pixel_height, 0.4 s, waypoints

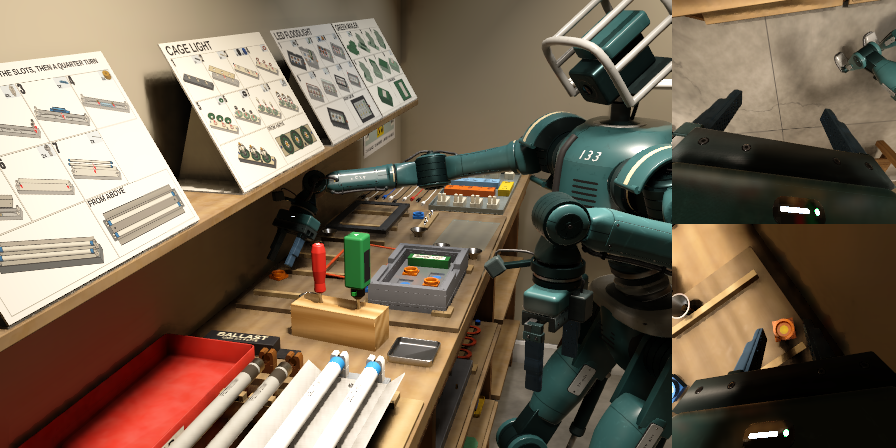R -152 616 1766, -41 79 -46, -75 -1 66, 52. L 286 492 944, 1 100 0, 62 0 78, 110. Base. Camera 675, -1 29 96, 100 2 0

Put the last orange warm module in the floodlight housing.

R279265041499500500500 L551363183 B500500500
